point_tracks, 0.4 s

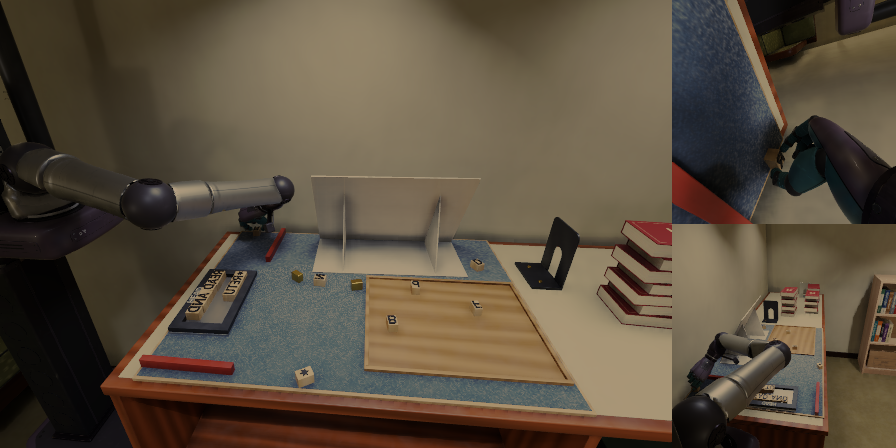R -264 13 1127, 2 47 88, -100 -1 3, 15, tips 15 25 124, 15 68 125, 6 43 73, -10 40 65, -21 39 59. Base. Camera 544, -1 -90 -44
0: (246.4, 208.7, 1.021)
1: (260.6, 227.0, 1.126)
2: (250.1, 226.8, 1.127)
3: (0.015, 0.025, 0.124)
4: (0.015, 0.068, 0.125)
5: (0.006, 0.043, 0.073)
6: (-0.010, 0.040, 0.065)
7: (-0.021, 0.039, 0.059)
base: (0.000, 0.000, 0.000)

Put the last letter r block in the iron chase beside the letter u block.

0: (246.5, 210.1, 1.023)
1: (261.4, 228.2, 1.128)
2: (249.7, 228.1, 1.129)
3: (0.015, 0.024, 0.124)
4: (0.015, 0.069, 0.125)
5: (0.007, 0.043, 0.074)
6: (-0.010, 0.040, 0.067)
